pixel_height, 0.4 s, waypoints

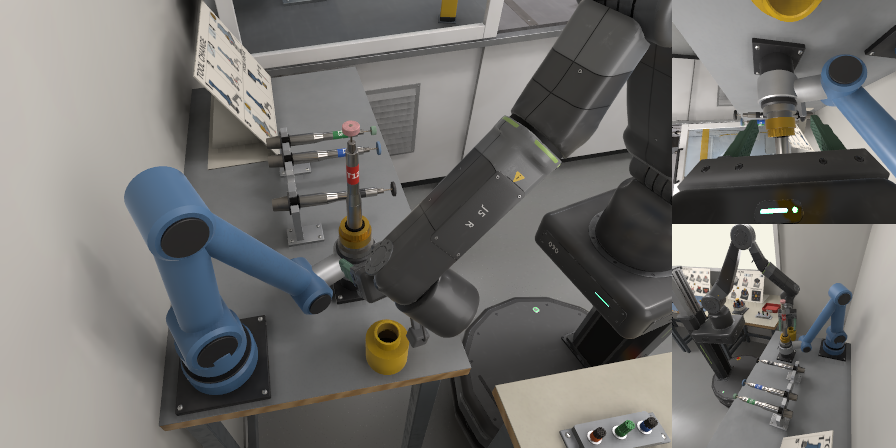R 19 597 456, -35 58 74, -91 -1 -42, 75. Camera 758, -4 75 67, 100 6 0

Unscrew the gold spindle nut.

R353229157500507500500
